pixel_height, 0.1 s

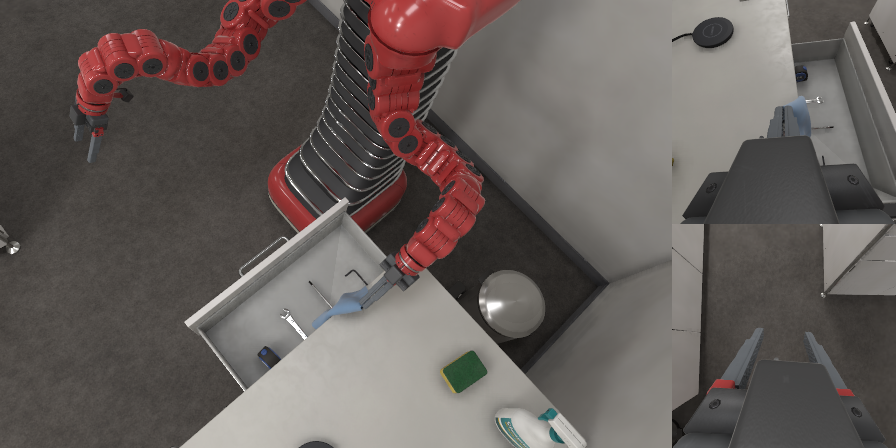R -513 1110 593, -39 87 -29, -59 0 80, 60. L 176 1133 230, -55 69 -47, -65 0 76, 2. Camera 1395, 9 93 35, 100 -9 0

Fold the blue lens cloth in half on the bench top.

R084146284 L379307250501497499498
